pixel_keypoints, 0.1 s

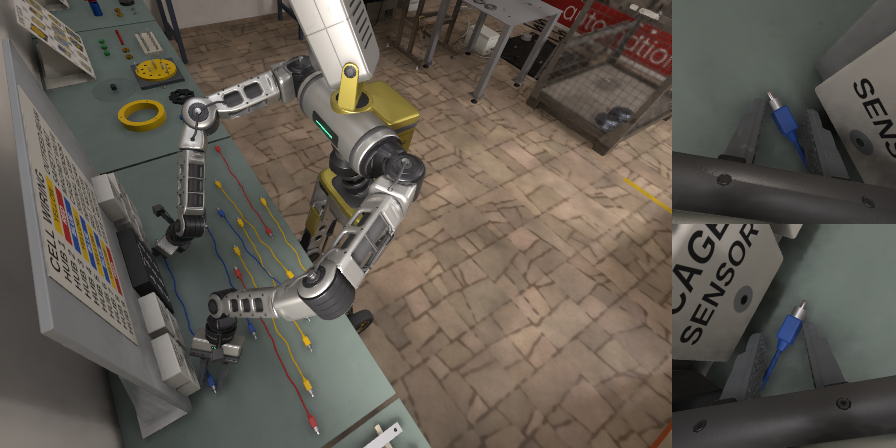R -529 70 1024, -70 31 64, 31 -68 67, 34. L -301 378 819, -23 95 22, -97 -22 -8, 34. Base. Camera 1743, 8 -59 -80

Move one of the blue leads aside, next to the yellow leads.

R341516500321541503330525497 L383666500372729502380732499 B500500500
